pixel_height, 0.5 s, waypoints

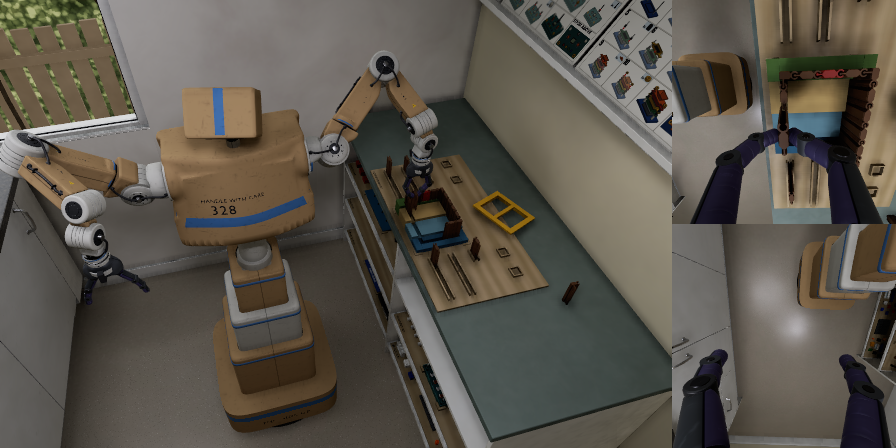R -595 1121 808, 0 100 0, 96 0 27, 126, tips 0 -74 146, 0 74 147. L 270 1219 1303, -1 100 0, 97 1 26, 5, tips 0 11 145, 0 -11 145. Base. Camera 1390, 0 72 69, 100 1 0

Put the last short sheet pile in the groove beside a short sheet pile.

R116293269500500500500 L414194162500500500495t500482491i500528485
